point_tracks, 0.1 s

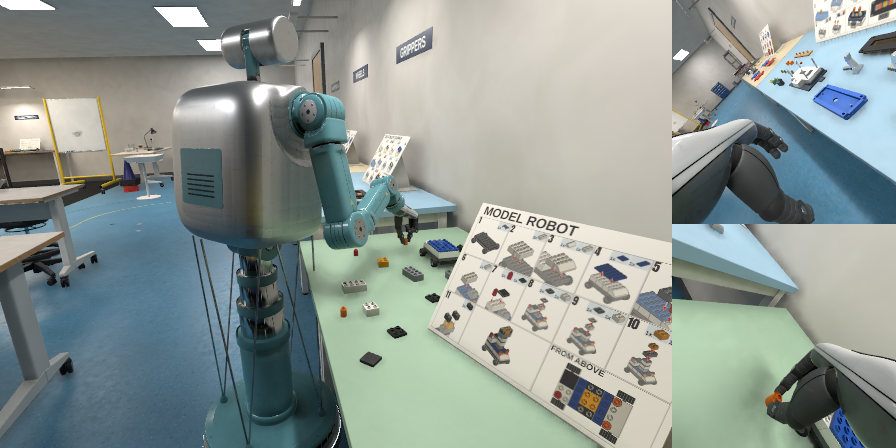R 243 51 1322, 5 96 27, 86 -18 47, 3, tips 15 32 124, 17 57 126, 6 44 70. L -283 -185 1651, 4 96 27, 3 27 -96, 75, tips 15 -2 124, 23 -92 125, 6 -92 125. Base. Camera 458, -4 -96 -27
0: (405.5, 203.9, 1.289)
1: (402.9, 238.5, 1.316)
2: (408.1, 237.1, 1.327)
3: (0.015, 0.032, 0.124)
4: (0.017, 0.057, 0.126)
5: (0.006, 0.044, 0.070)
10: (266.9, 152.0, 1.618)
11: (267.9, 182.0, 1.605)
12: (270.8, 178.4, 1.697)
13: (0.015, -0.002, 0.124)
14: (0.023, -0.092, 0.125)
15: (0.006, -0.092, 0.125)
base: (0.000, 0.000, 0.000)

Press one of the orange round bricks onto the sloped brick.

0: (409.1, 194.1, 1.276)
1: (406.8, 229.1, 1.304)
2: (411.7, 228.2, 1.312)
3: (0.017, 0.048, 0.119)
4: (0.019, 0.040, 0.119)
5: (0.006, 0.044, 0.067)
10: (266.9, 152.0, 1.618)
11: (267.9, 182.0, 1.605)
12: (270.8, 178.4, 1.696)
14: (0.023, -0.091, 0.125)
15: (0.006, -0.093, 0.125)
